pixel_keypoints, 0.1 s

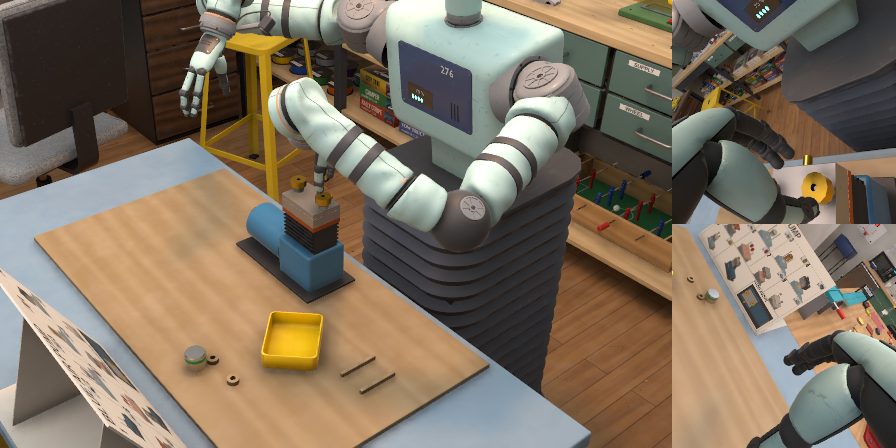R -224 -218 1525, -1 83 55, -52 47 -72, 81, tips 13 -10 103, 18 89 104, 3 90 105. L -20 -74 1431, -1 83 56, -24 54 -81, 38, tips 13 -14 104, 18 -64 105, 3 -65 105. Base. Camera 1767, 1 -83 -55

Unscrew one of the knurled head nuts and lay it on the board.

R368219499391300500355331500t500500500i500500500m500500500 L487339502483448503491424501t500500500i500500500m500501500 B500500500
